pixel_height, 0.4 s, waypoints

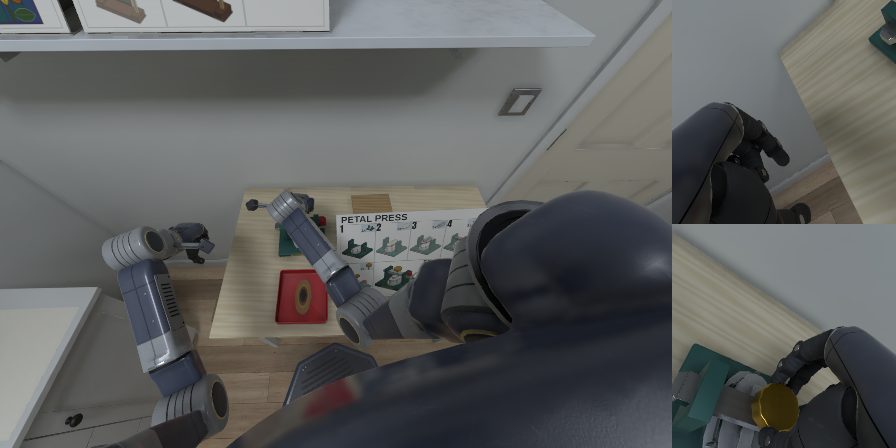R -125 662 458, -1 100 -1, 9 1 100, 33, tips 15 22 124, 24 70 125, 7 70 125, -10 41 57, -21 41 52. L -367 595 299, -8 99 -6, 6 -5 -100, 23, tips 15 -21 124, 15 -73 125, 6 -44 74, -10 -40 66, -21 -39 60. Base. Head -27 57. Camera 788, 0 84 55, 100 0 0

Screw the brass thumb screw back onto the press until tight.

R297217126499603499485t503531490i498485496m500485495r499501499l500501499 L203250193500499501499t500500500i500501500m500500500r500500500l500500500 B500500500 E501498
